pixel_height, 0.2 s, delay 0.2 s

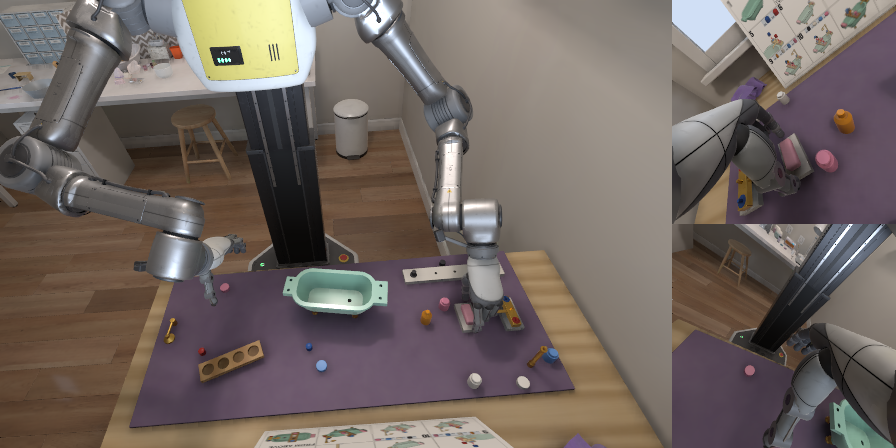R -303 657 480, 0 100 0, 14 0 99, 104, tips 7 -22 127, 25 124 128, 6 125 128, -11 125 125. L 275 740 413, 0 100 0, -6 0 100, 45, tips 12 -9 134, 16 -93 135, 7 -47 80, -10 -44 72. Base. Camera 780, -4 72 69, 100 5 0

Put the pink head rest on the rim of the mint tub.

R221274123t499499500m500500500r500500500 L468311038500500500497t500498500i500504500m500500500r500500500 B500500500
